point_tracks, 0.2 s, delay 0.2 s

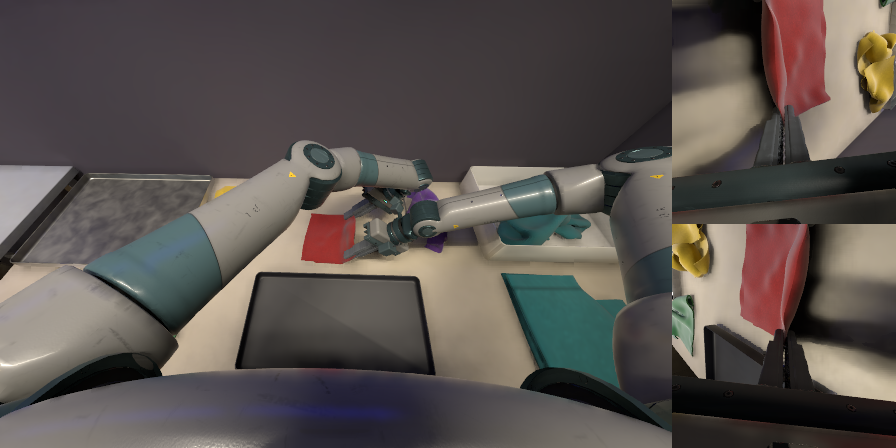R 40 94 726, -67 41 63, 75 40 54, 4. L 43 -26 808, -67 40 62, -74 -40 -54, 4. Base. Camera 683, 0 -56 -83
0: (379.2, 239.6, 0.651)
1: (345.4, 252.7, 0.719)
2: (350.9, 255.2, 0.732)
10: (375.5, 198.8, 0.733)
11: (345.3, 213.9, 0.802)
12: (350.3, 216.8, 0.814)
base: (0.000, 0.000, 0.000)

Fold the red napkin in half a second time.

0: (378.9, 233.7, 0.625)
1: (345.9, 249.0, 0.699)
2: (352.4, 251.6, 0.711)
10: (374.7, 191.8, 0.707)
11: (345.4, 209.3, 0.781)
12: (351.5, 212.3, 0.793)
